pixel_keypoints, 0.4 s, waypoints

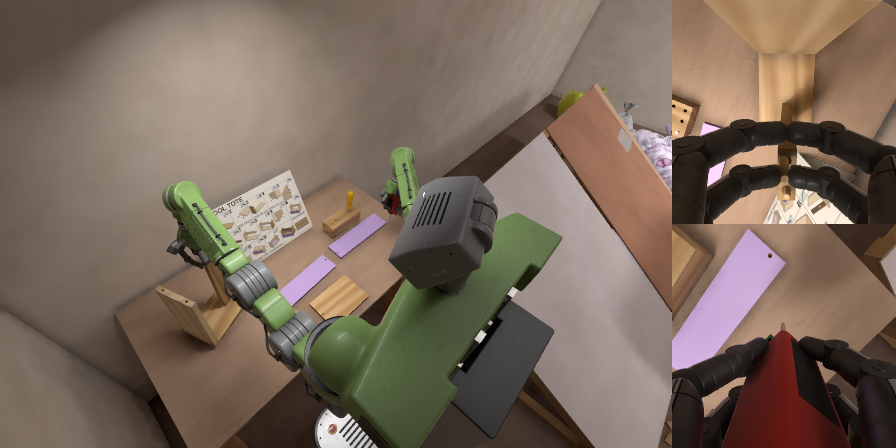R 243 -78 1350, -1 65 76, 100 7 -4, 21, tips 19 -18 145, 18 19 146, -18 16 145, -18 -16 145. L -430 122 1003, -8 76 64, -91 -32 26, 0, tips 19 8 130, 18 -5 130, -18 -9 131, -18 11 131. Base. Camera 1158, 3 -68 -74

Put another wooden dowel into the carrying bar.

R560440499553471499558472500t497534480i508451466m507452460r508548461 L357513502362553502367556502t500499499i500504499m500506497r500495497 B500500500
